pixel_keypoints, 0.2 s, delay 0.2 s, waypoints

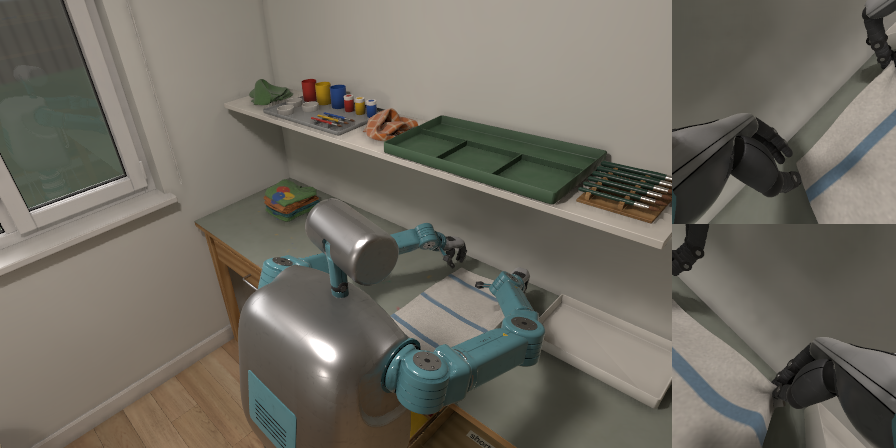R 599 219 1499, 33 61 72, 58 -73 36, 0, tips 14 43 124, 22 48 125, 5 49 125. L 429 135 1632, 25 75 61, -76 54 -36, 24, tips 15 -28 124, 21 -66 125, 4 -66 125. Base. Camera 1875, -9 -85 -52

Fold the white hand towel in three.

R676572494676605494679598494t507539477i495472484m500486492 L615518501615559501621551499t500500500i500500500m500501500 B514500500
